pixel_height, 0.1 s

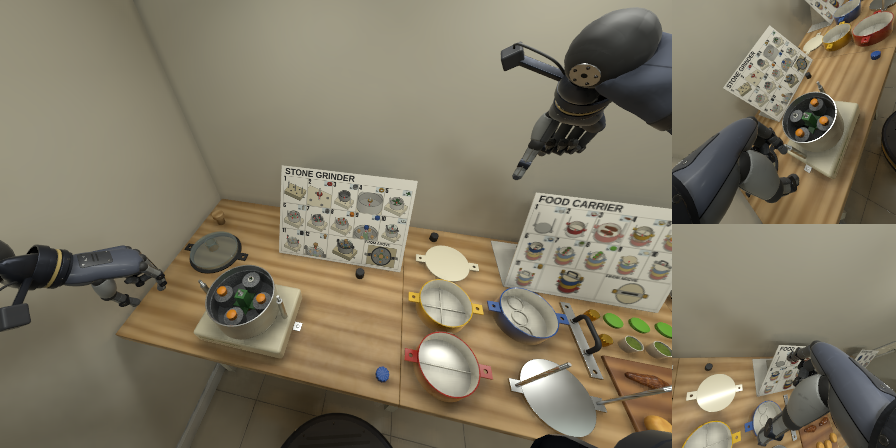R 373 268 413, 0 100 0, 75 0 66, 72, tips 15 -12 123, 15 106 124, 7 44 74, -10 40 67, -22 39 61. L -377 461 241, 1 100 0, -73 1 -68, 19, tips 15 -23 124, 15 -71 125, 6 -43 74, -10 -41 66, -21 -39 60. Base. Head -3 47. Camera 719, 0 73 68, 100 0 0

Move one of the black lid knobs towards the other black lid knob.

R530162446501497500484t500512501i500489501m500500500r500500500l500500499 L146292258500500500499t500500500i500500500m500500500r500500500l500500500 B500500500 E501500
